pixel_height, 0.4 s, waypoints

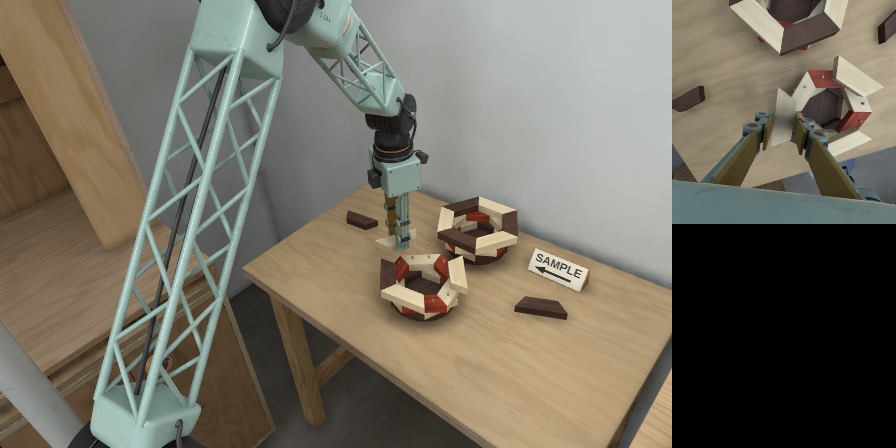R 60 782 971, 0 100 1, 30 1 -95, 36. Base. Camera 927, -8 60 80, 99 13 0

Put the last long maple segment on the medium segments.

R402240136500485499491 B500500500
